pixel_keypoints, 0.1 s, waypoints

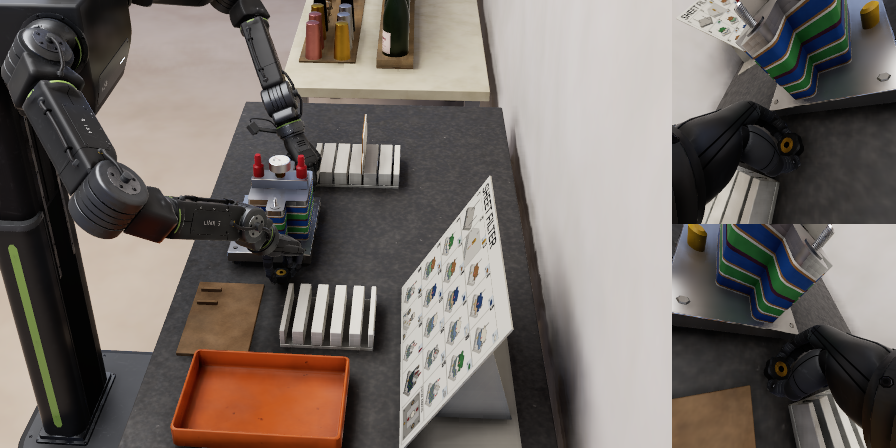R -106 98 1755, 1 83 55, 70 -40 58, 26, tips 13 19 104, 20 58 105, 5 58 105, -8 36 47, -18 35 43. L -80 -86 2028, 1 83 55, -58 -45 68, 27, tips 12 -20 104, 20 -58 105, 5 -59 105, -9 -36 47, -18 -35 43. Base. Camera 1882, -1 -83 -56

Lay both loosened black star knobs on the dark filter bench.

R441501502440582504451571499t501513497i499491498m501496498r500500500l501499501 L462377501461441499468451504t502484496i498509498m499508497r501501501l501501500 B500500500
